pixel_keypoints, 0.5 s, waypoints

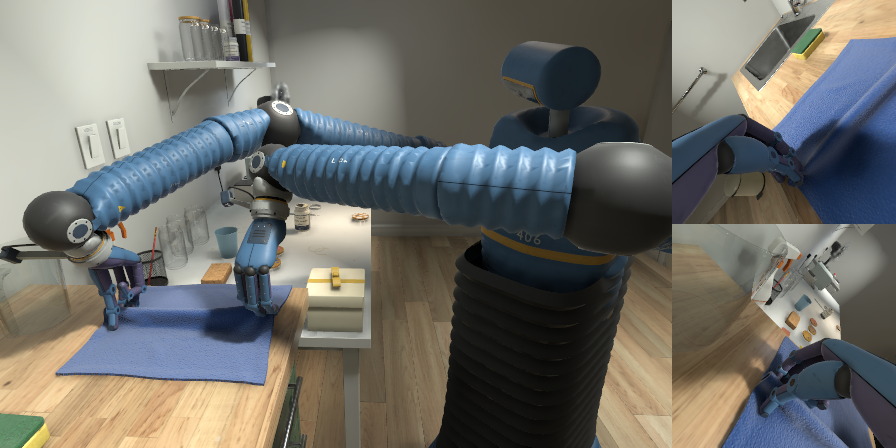R -393 166 745, 3 95 31, 9 -31 95, 22, tips 14 18 144, 23 56 142, 6 54 142, -9 31 71. L -129 140 700, 4 90 43, 20 -43 88, 0, tips 13 -29 144, 23 -40 141, 5 -41 141, -10 -42 138. Camera 585, -3 -93 -36

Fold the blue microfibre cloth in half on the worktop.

R272548501280646508290631497t501500500i501492500m500491500r500500500 L415528501426616499422627499t506448487i492522486m499512493r500500500
